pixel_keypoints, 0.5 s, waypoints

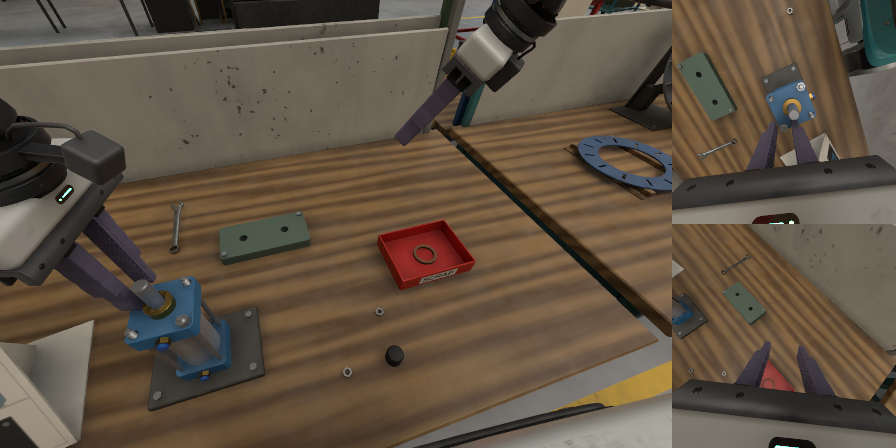R 126 -160 459, -42 38 83, 55 -62 56, 50. L -244 78 336, -1 67 74, 3 74 -67, 26. Base. Camera 492, 0 -67 -74

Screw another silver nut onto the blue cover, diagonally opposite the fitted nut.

R634264500 L220483471289611484302566475 B500500500
